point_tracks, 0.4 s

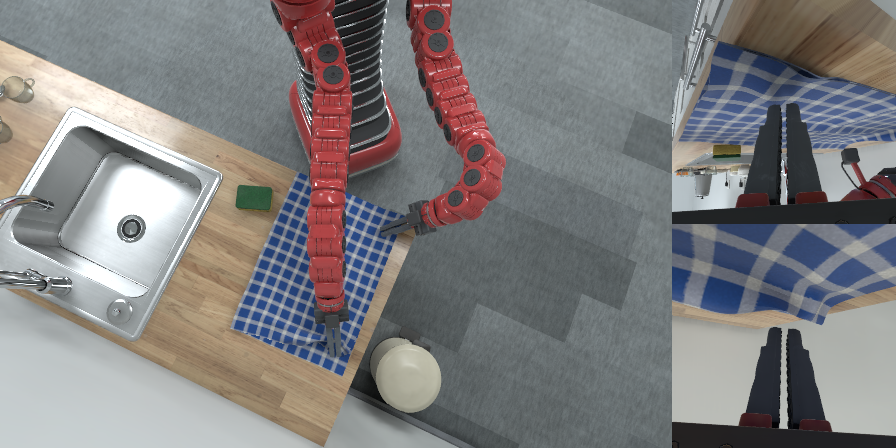R -2 320 1055, 7 93 37, 100 -9 2, 5. L 132 18 1122, -70 28 66, 22 96 -18, 4. Camera 1138, 0 -18 -98
0: (330.4, 309.7, 1.011)
1: (329.3, 350.8, 1.055)
2: (339.0, 349.9, 1.056)
10: (422.3, 216.7, 1.043)
11: (385.7, 234.1, 1.120)
12: (383.6, 225.5, 1.124)

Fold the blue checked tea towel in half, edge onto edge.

0: (330.6, 308.8, 1.017)
1: (328.9, 349.7, 1.062)
2: (339.6, 348.7, 1.062)
10: (422.3, 217.2, 1.046)
11: (386.0, 235.0, 1.122)
12: (383.5, 225.3, 1.127)
